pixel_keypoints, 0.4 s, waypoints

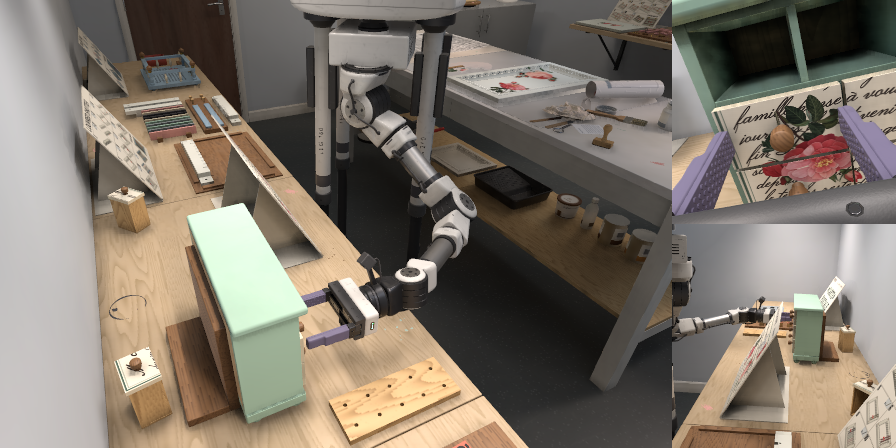R -57 173 798, -90 22 -37, -43 -50 75, 82. Base. Camera 718, 0 -83 -55

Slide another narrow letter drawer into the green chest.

R540573500487620508470574519 B500500500
